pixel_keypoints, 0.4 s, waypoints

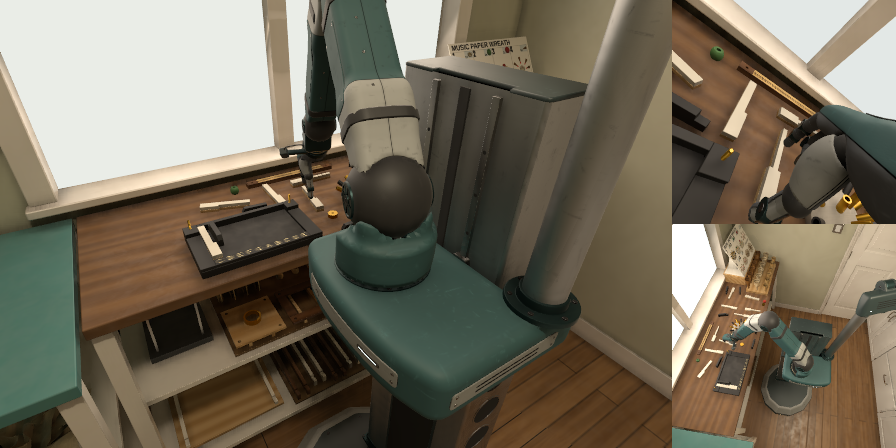R -80 -105 1095, 0 85 52, -24 -51 83, 53, tips 15 0 124, 15 93 125, 6 43 74. Base. Camera 574, 0 -84 -54

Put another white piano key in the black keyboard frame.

R469381500473452497468433503i500500500m500500499 B467500497
